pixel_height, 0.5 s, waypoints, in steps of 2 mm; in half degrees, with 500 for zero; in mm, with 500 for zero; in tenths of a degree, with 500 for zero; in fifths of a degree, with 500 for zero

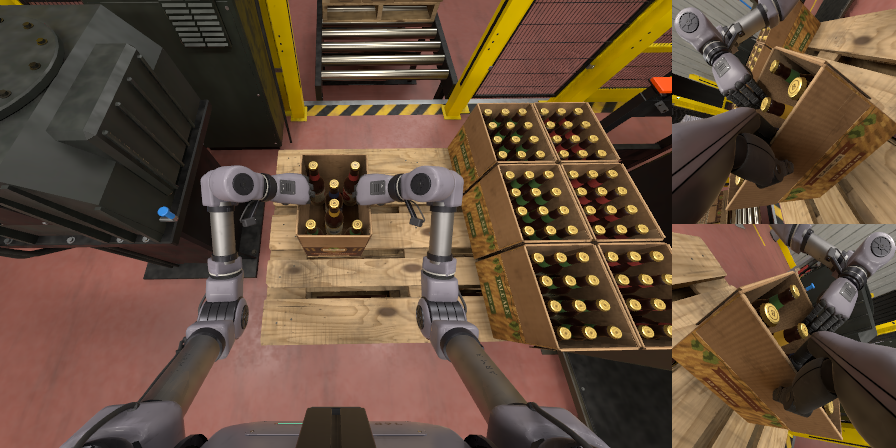R 90 589 306, 0 92 40, -100 1 -2, 0, tips 15 38 124, 21 53 126, 5 54 125, -11 53 122, -29 52 110. L -106 588 307, -1 92 40, -100 -1 1, 0, tips 15 -43 123, 21 -58 126, 5 -58 126, -12 -58 122, -30 -58 109. Base. Head 0 69. Camera 1417, 0 93 36, 100 0 0

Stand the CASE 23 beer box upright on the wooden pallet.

R366197413502501501499t505534481i498477489m500491494r501493497l499497499 L299197413501500499499t505467481i498522490m500511494r500506498l499502500 B500500500
